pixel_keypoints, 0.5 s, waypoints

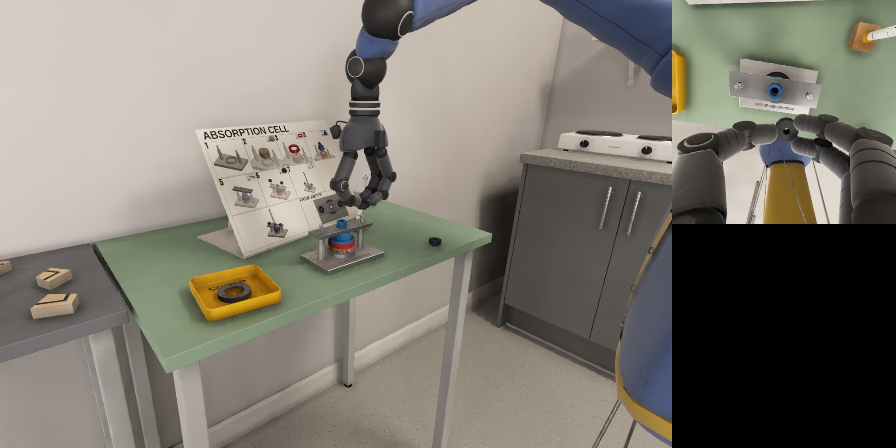R 53 -42 823, -1 94 33, 72 -22 66, 17, tips 0 -19 158, 15 20 160, -15 20 160. Base. Camera 359, 1 -94 -33

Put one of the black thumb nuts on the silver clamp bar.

R496383484496473487494469483t500519488i500482489m500482490 B500500500
